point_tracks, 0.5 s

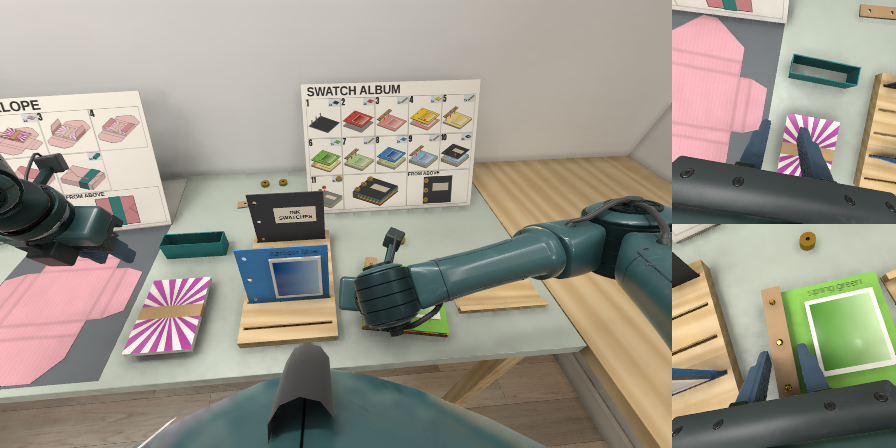R 66 132 515, 5 25 97, 100 6 -6, 34. L -362 51 457, -3 45 89, 100 -2 4, 34. Base. Head -5 45. Camera 491, 0 -71 -71
0: (377.2, 294.4, 0.399)
1: (356.1, 293.7, 0.517)
2: (385.5, 295.8, 0.514)
10: (47.4, 220.4, 0.350)
11: (129.5, 254.1, 0.458)
12: (95.4, 254.7, 0.455)
base: (0.000, 0.000, 0.000)
head: (-0.085, 0.786)

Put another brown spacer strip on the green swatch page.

0: (376.3, 291.4, 0.395)
1: (355.5, 291.2, 0.513)
2: (385.2, 293.6, 0.509)
10: (47.1, 220.3, 0.349)
11: (129.4, 254.0, 0.457)
12: (95.3, 254.7, 0.455)
head: (-0.084, 0.786)
